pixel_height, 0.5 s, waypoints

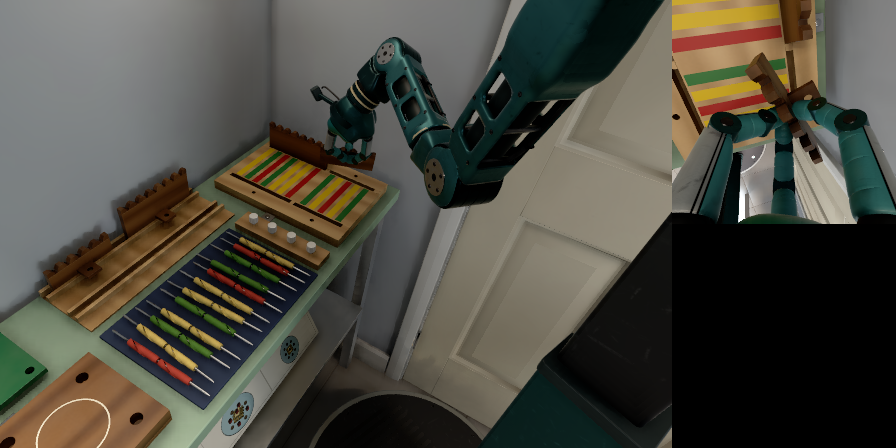R 79 543 809, 2 96 29, 92 -13 36, 3, tips 0 -6 150, 15 9 152, -6 3 150. Base. Camera 653, 7 67 74, 99 -10 0

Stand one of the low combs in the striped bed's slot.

R351160081480545516516t500519487i469482476m525485478 B500500500
